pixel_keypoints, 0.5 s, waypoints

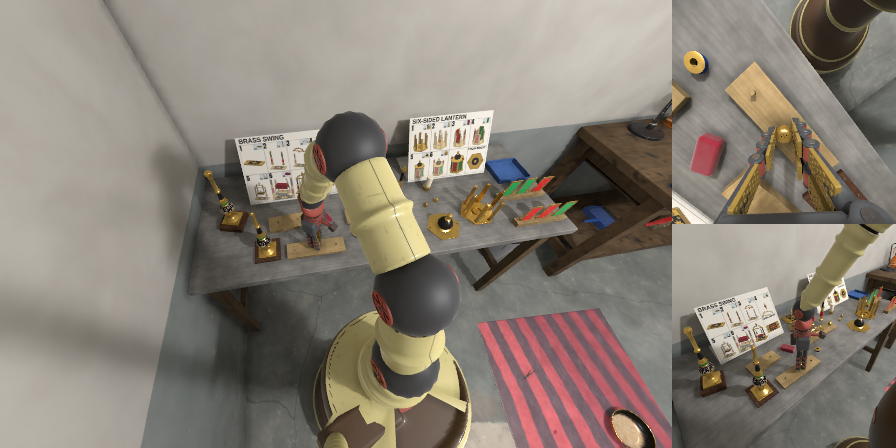R -78 73 1012, 0 58 82, -47 72 -51, 22. Camera 916, 0 -58 -81

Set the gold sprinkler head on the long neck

R464475379468502390467512393
